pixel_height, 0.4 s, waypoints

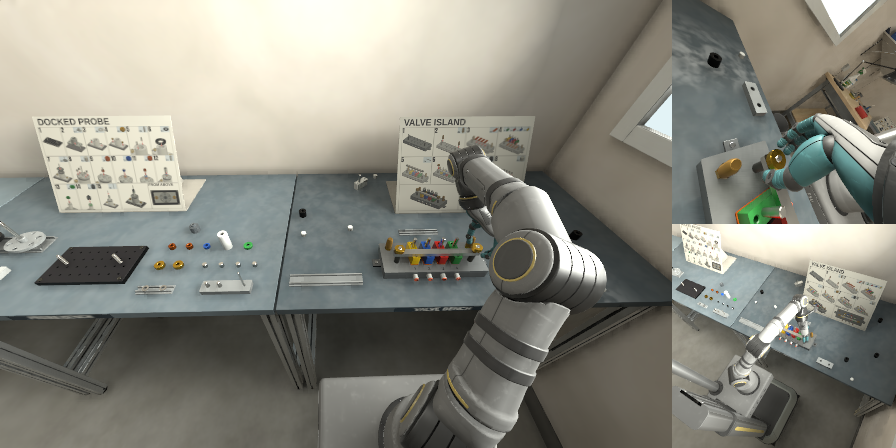R 357 467 402, 0 100 -1, 53 -1 -85, 34, tips 13 16 105, 18 63 105, 3 62 105. Base. Camera 551, 0 70 72, 100 0 0

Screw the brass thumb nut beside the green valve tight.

R477245084500403500499t500500500i500499500m500500500
